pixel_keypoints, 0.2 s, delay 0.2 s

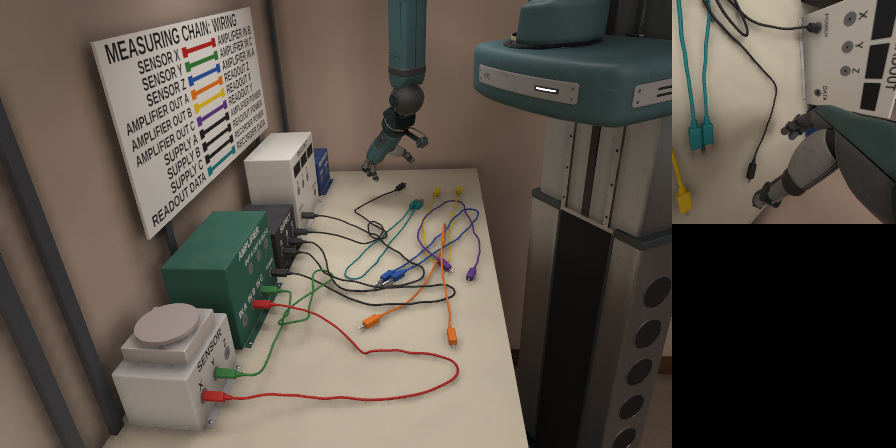R 148 -149 1337, 41 37 83, -88 39 27, 89, tips 15 -5 124, 24 97 126, 7 101 125. Base. Camera 567, -9 -89 -44

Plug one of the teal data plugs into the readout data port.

R548396480574432482546435481t500519500i500483500m500481500 B500500500
